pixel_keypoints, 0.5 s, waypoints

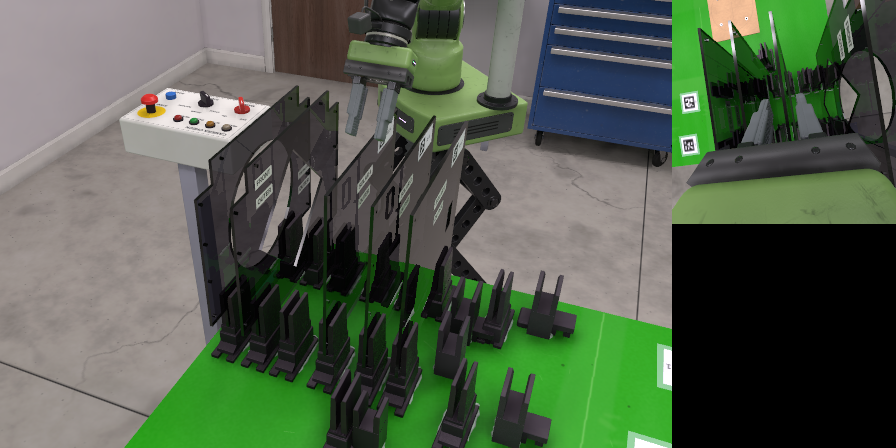R 45 -140 995, -22 97 5, -92 -22 31, 34. Camera 832, 0 -82 -57

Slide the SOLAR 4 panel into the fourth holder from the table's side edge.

R556174494567301489509286500
